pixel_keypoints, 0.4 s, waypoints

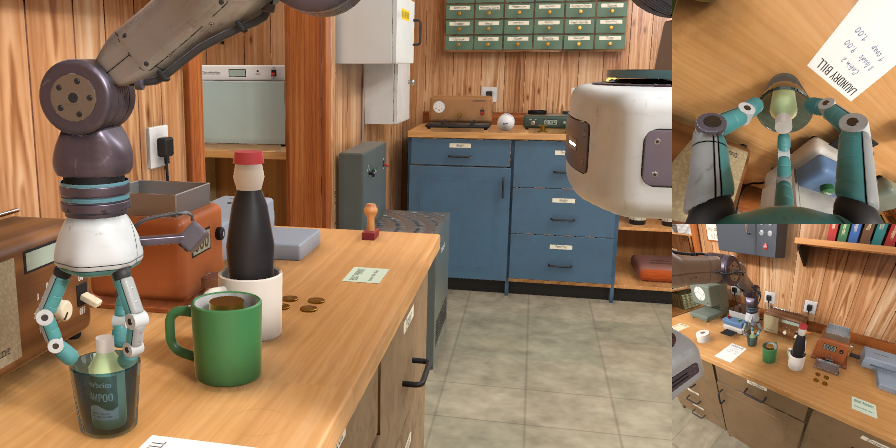R -213 114 724, 0 98 20, -15 20 -97, 47, tips 0 -30 123, 26 15 123, -26 15 123. Camera 1194, 0 -98 -20

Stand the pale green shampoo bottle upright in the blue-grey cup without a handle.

R277377477307555501261599453t500483500i515509500m485508500
